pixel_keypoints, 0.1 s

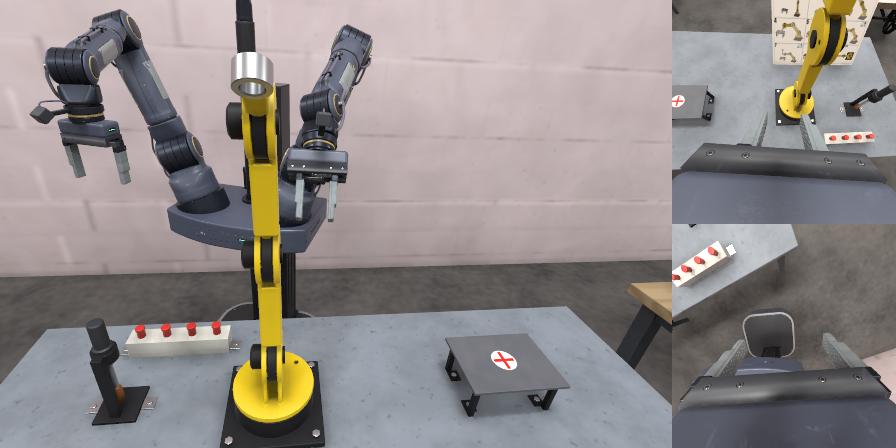R -528 -111 793, -5 89 45, -97 -15 18, 110. L -38 -18 643, -4 96 -29, -100 -5 -3, 47. Base. Camera 593, 5 -89 -45

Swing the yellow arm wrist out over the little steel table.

R253345500292431500243420500 L489401505465478473502484477 B500500500
